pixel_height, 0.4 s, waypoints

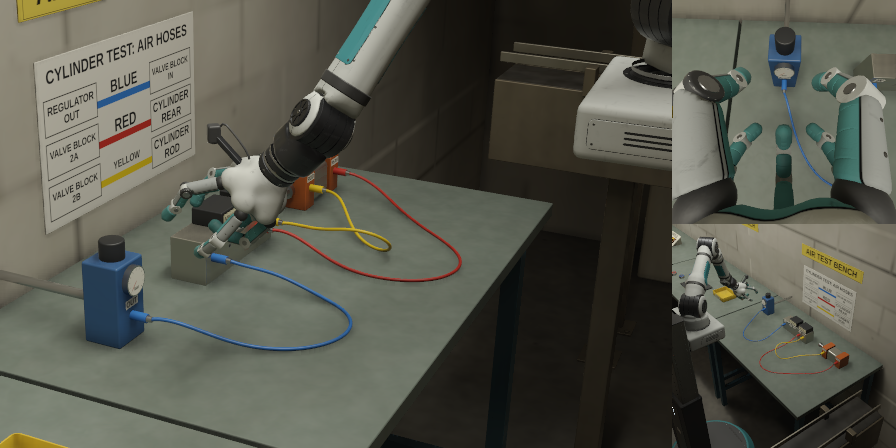R -162 621 1496, -63 74 24, 77 55 33, 59, tips 0 -69 146, 59 -19 148, 23 31 149, 2 -4 124, -36 -12 149. Base. Camera 826, 1 37 93, 100 -3 0

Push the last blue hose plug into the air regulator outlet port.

R209233206500500500528t500500500i507497499m515521499r483523520l475492499 B500500500
